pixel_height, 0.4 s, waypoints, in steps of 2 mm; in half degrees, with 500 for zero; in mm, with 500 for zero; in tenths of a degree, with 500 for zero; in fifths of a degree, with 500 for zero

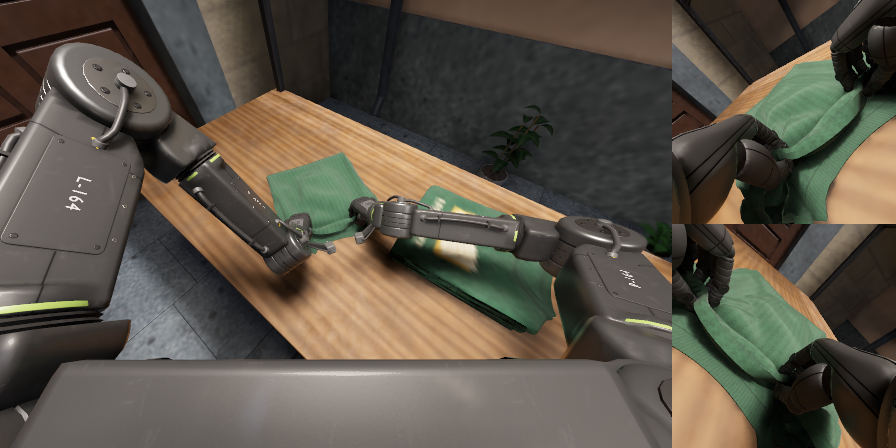R 58 527 364, -9 99 13, -41 -16 90, 0, tips 14 39 101, 19 51 105, 3 50 104, -11 47 103, -23 47 92. L -74 525 320, 10 98 20, 13 18 -97, 0, tips 14 -41 101, 17 -51 106, 3 -47 104, -10 -42 101, -24 -46 92. Base. Head 0 56. Camera 1363, 0 83 56, 100 0 0

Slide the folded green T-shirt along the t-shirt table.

R348226417499518500500t502517492i498487495m501493497r500498500l500500500 L298233417500518500500t502485492i500515495m500504498r499498501l500500500 B500500500
